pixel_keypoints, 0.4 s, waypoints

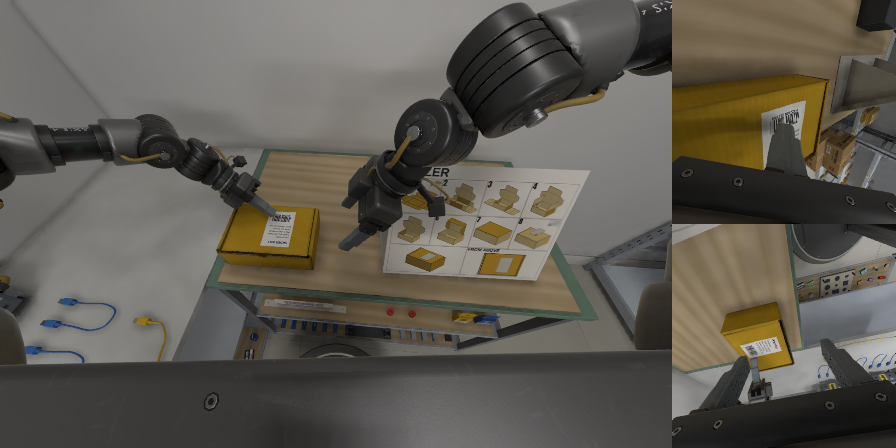R 22 -3 421, -47 49 74, -7 81 -58, 88. L -182 -34 622, 65 53 54, 71 -17 -69, 0. Base. Head -1 54. Camera 607, 0 -58 -81

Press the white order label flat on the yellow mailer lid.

R551437500 L403435480438484487434483489
